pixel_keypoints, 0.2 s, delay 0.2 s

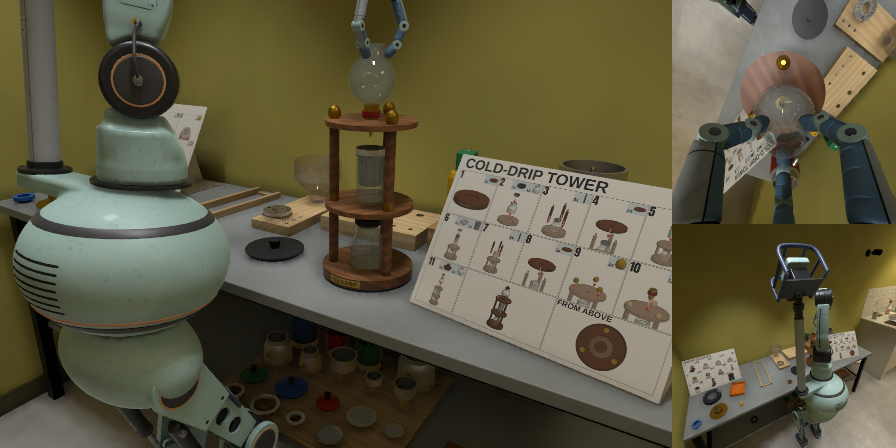R 69 -321 961, 1 94 35, 54 -30 79, 38, tips 0 -26 146, 24 14 146, -23 13 146. Base. Camera 473, 0 -94 -34

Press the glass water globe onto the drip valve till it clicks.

R537140500525242493545240508t500489500i509506500m489506500 B500500500
